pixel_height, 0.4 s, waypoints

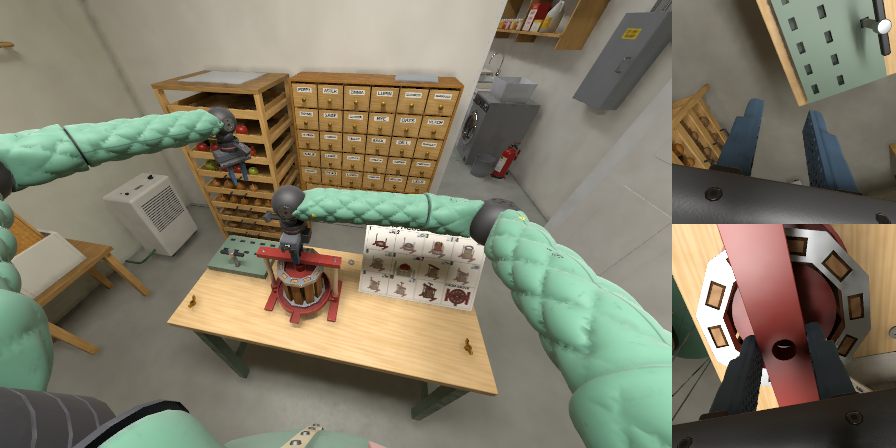R -118 553 459, 0 100 0, 17 0 99, 34. L -362 448 742, 0 100 0, -71 0 -70, 32. Camera 800, 0 67 74, 100 0 0

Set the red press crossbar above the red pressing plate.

R298256241500500500466 L239178352
